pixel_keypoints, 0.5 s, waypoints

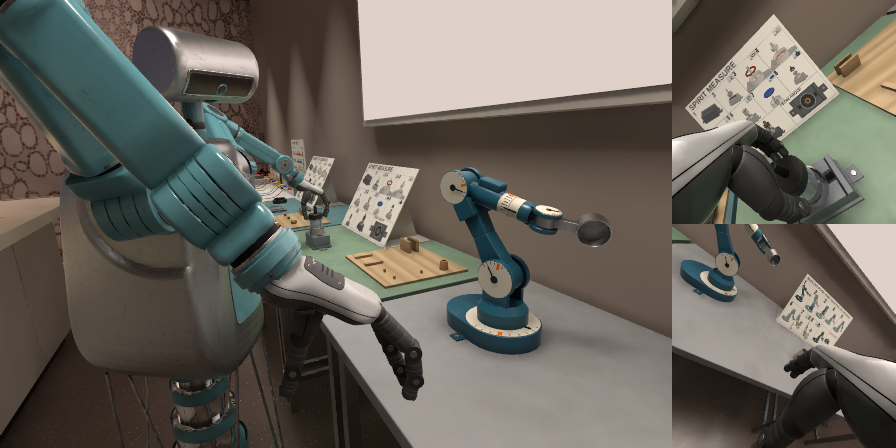R 11 156 387, 7 97 23, 100 -6 -3, 96, tips 15 -12 123, 21 106 124, 4 106 125. L -75 -35 1452, 7 97 23, -89 16 -42, 62, tips 15 -8 124, 21 -85 125, 4 -85 126. Base. Camera 1264, -7 -97 -23

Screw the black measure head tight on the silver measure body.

R502562500452738500568729500 L476437500471488488487481511t500500500i500500500m500500500 B500500500
